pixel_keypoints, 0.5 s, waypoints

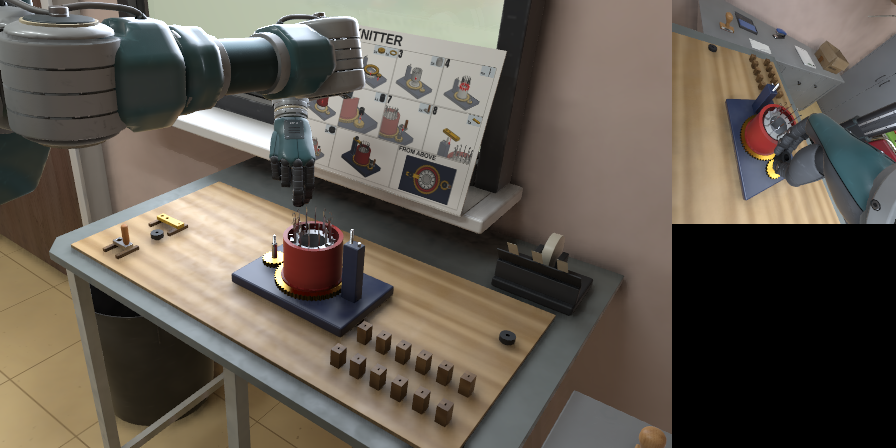R -63 -52 1087, -4 88 48, 14 48 -87, 8, tips 16 34 124, 23 54 124, 5 60 126, -10 43 56, -22 42 51. Base. Camera 636, 4 -88 -48

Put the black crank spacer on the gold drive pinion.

R448376489450466486446473492t498517494i500496499m500487494r500500500l501500500 B500499500
